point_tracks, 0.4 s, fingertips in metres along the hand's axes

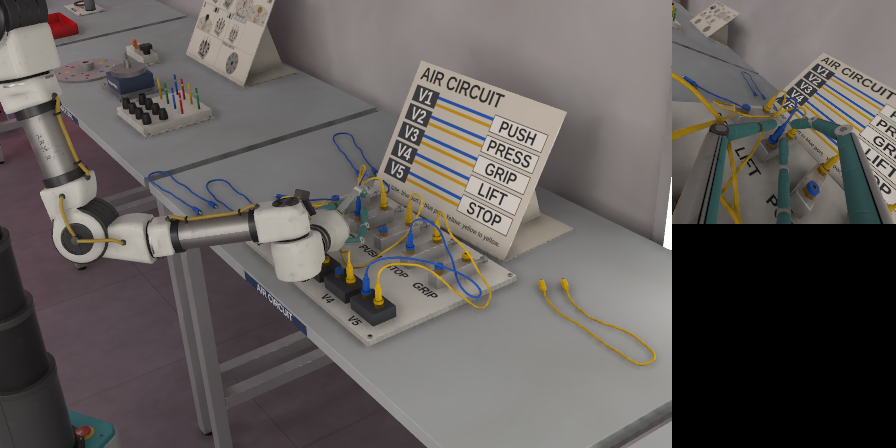R 44 -42 1802, 39 -34 86, 92 9 -38, 25, tips 0 -19 200, 16 9 200, -17 9 200. Base. Camera 902, -7 -88 -48
0: (333.7, 222.2, 1.700)
1: (346.5, 200.8, 1.811)
2: (367.6, 202.7, 1.794)
3 thumb: (0.000, -0.019, 0.200)
4 index: (0.016, 0.009, 0.200)
5 middle: (-0.017, 0.009, 0.200)
base: (0.000, 0.000, 0.000)

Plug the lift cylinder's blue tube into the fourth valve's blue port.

0: (323.3, 204.6, 1.642)
1: (337.7, 183.6, 1.753)
2: (358.4, 185.3, 1.737)
3 thumb: (0.000, -0.018, 0.200)
4 index: (0.016, 0.010, 0.200)
5 middle: (-0.016, 0.009, 0.200)
